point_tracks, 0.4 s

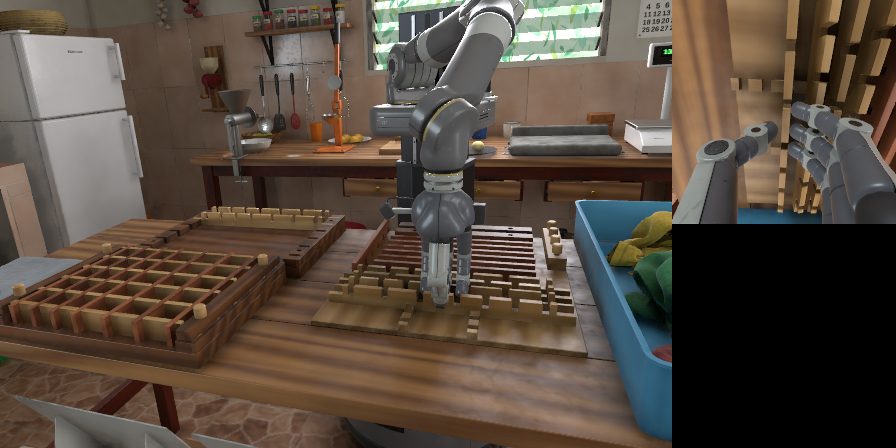R 179 110 817, 6 95 30, 32 -31 89, 14, tips 0 -20 175, 30 17 178, 0 17 178, -30 17 178. Base. Camera 418, -6 -95 -30
0: (441.9, 220.6, 0.780)
1: (440.2, 292.9, 0.801)
2: (442.8, 284.2, 0.832)
3: (0.000, -0.020, 0.175)
4: (0.030, 0.017, 0.178)
5: (0.000, 0.017, 0.178)
6: (-0.030, 0.017, 0.178)
base: (0.000, 0.000, 0.000)

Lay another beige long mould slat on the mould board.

0: (442.0, 221.8, 0.782)
1: (440.6, 292.9, 0.806)
2: (442.5, 286.3, 0.829)
3: (0.000, -0.017, 0.176)
4: (0.030, 0.013, 0.178)
5: (0.000, 0.012, 0.178)
6: (-0.030, 0.013, 0.178)
